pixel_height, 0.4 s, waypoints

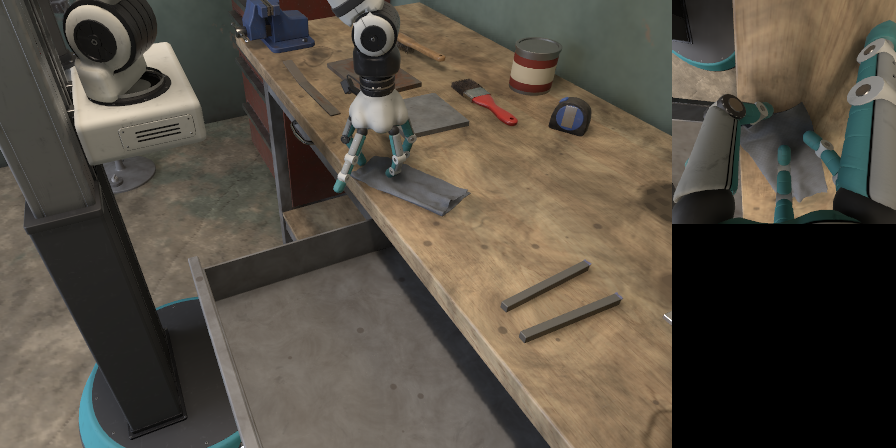R 68 534 832, 5 100 3, 92 -3 -38, 52, tips 0 -34 146, 111 -36 131, 20 28 147, -20 27 146, -112 -36 130. Camera 702, -2 63 77, 100 3 0

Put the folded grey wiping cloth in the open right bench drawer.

R378163165503500497491t500506499i500500500m496494498r503495499l500499500
